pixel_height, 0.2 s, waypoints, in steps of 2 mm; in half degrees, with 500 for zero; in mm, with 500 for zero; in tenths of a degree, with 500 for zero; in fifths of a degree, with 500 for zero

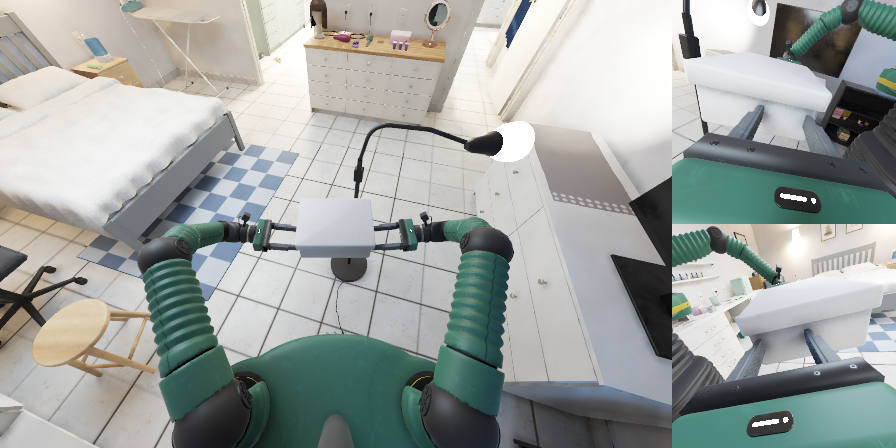R 140 700 434, -98 18 0, 0 0 100, 69. L -144 700 434, 98 18 0, 0 0 -100, 68. Base. Head 0 54. Camera 1590, 0 82 58, 100 0 0

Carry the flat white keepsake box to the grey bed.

R370237445502498499500 L299237446501502501500 B501501505 E500500
